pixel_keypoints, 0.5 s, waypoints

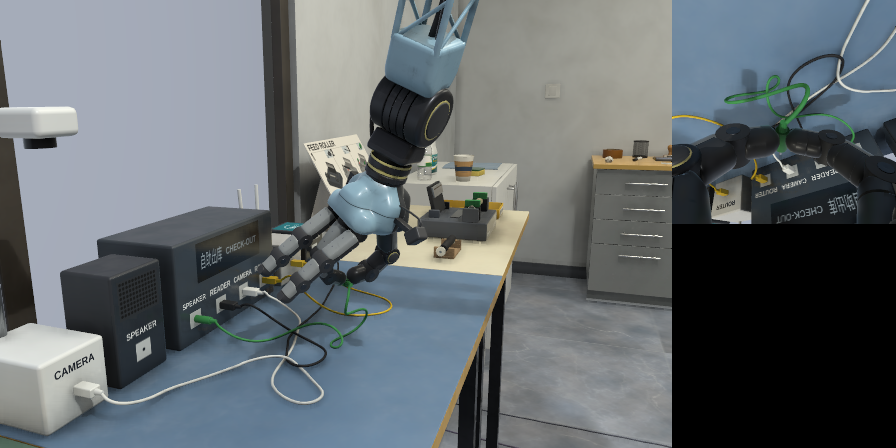R 12 85 871, -31 85 42, -80 0 -60, 5, tips 0 -16 158, 30 120 161, 0 12 161, -30 120 161. Camera 382, -1 -98 -21

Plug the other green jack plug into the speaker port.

R423547434392663399384667392t500505497i500500500m500493497r500500500
